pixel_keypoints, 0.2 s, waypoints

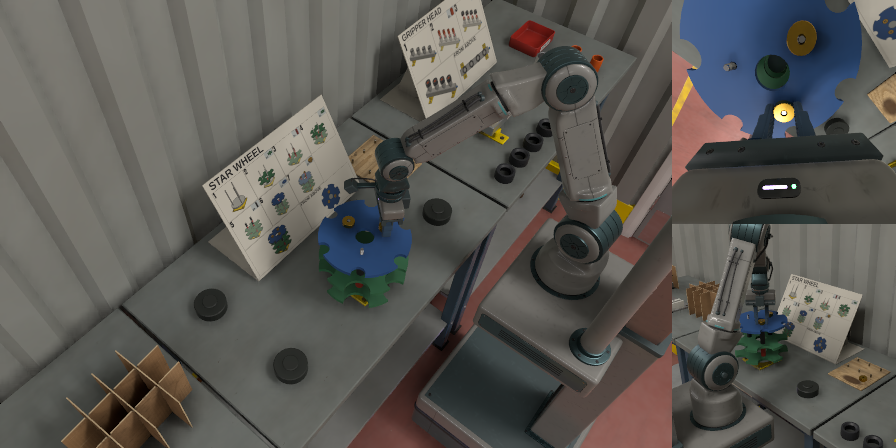R 115 4 1389, -2 61 79, -12 -79 60, 27. Base. Camera 1308, 1 -61 -80

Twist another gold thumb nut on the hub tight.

R552452499546505506549497493
